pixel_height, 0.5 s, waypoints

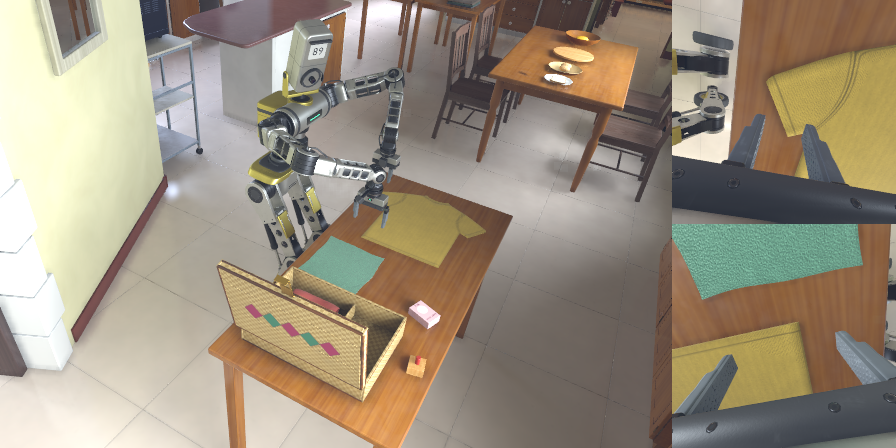R 226 1185 1625, 0 100 0, -87 0 49, 110. L 303 1184 1937, 0 100 0, 87 0 -49, 42. Base. Camera 1287, 5 60 80, 100 -8 0

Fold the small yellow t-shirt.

R367232026500501499426 L379192023499500499494 B500500500
